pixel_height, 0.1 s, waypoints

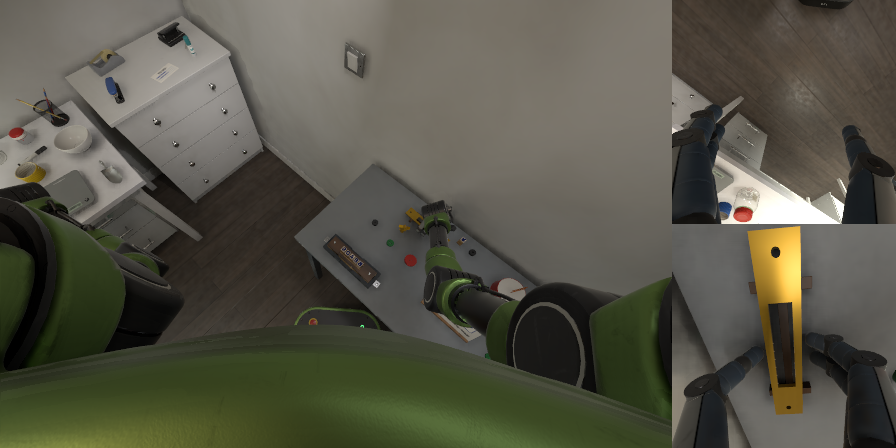R 374 1009 418, 0 100 0, -71 0 -70, 48, tips 0 -31 146, 12 31 146, -12 36 147. L -721 767 215, 0 100 0, -8 0 -100, 126, tips 0 75 145, 12 -74 147, -12 -74 147. Base. Camera 1029, 0 92 39, 100 0 0

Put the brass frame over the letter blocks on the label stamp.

R426225020499500500499t500499500i500500501m500497500 L091257262500500500500 B500500501
